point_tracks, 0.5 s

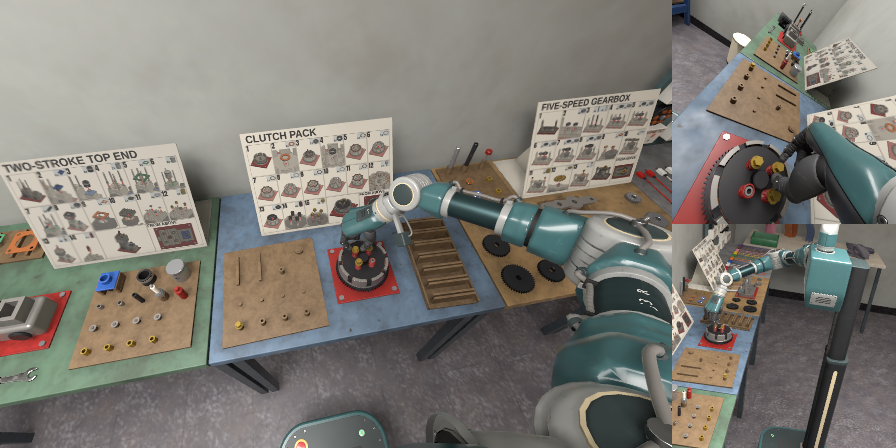R 52 59 735, 2 60 80, -100 -4 6, 10, tips 16 30 124, 15 64 125, 7 45 67, -9 40 59, -21 39 54. Base. Head -11 53. Camera 1527, 0 -60 -80
0: (357.1, 217.2, 0.639)
1: (361.1, 246.1, 0.734)
2: (349.6, 245.6, 0.736)
3: (0.016, 0.030, 0.124)
4: (0.015, 0.064, 0.125)
5: (0.007, 0.045, 0.067)
6: (-0.009, 0.040, 0.059)
7: (-0.021, 0.039, 0.054)
base: (0.000, 0.000, 0.000)
head: (-0.192, 0.924)

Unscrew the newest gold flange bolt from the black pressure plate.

0: (356.8, 217.5, 0.638)
1: (358.4, 249.5, 0.728)
2: (350.4, 242.7, 0.740)
3: (0.015, 0.030, 0.124)
5: (0.007, 0.043, 0.073)
6: (-0.010, 0.040, 0.065)
7: (-0.021, 0.039, 0.058)
